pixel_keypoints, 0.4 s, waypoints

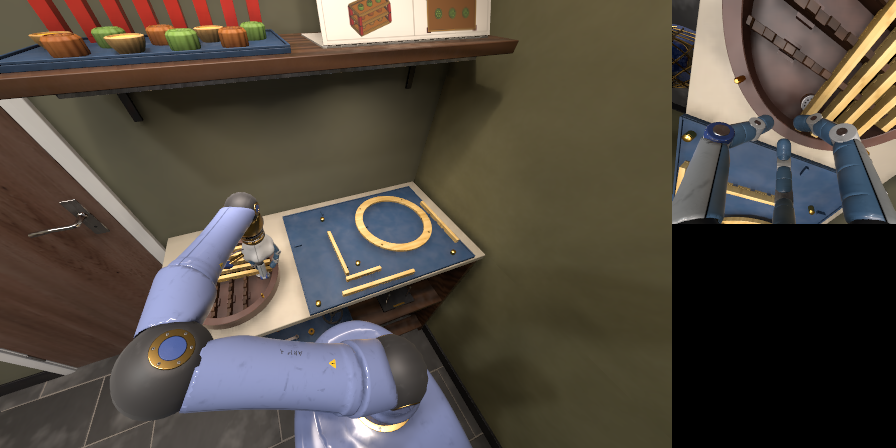R -217 138 696, 0 69 72, -27 -69 67, 26, tips 0 -22 146, 18 11 147, -18 10 147. Base. Camera 1531, 0 -69 -73

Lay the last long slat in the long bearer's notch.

R474530499479577492475556502t500500500i500500500m500500500 B500500500
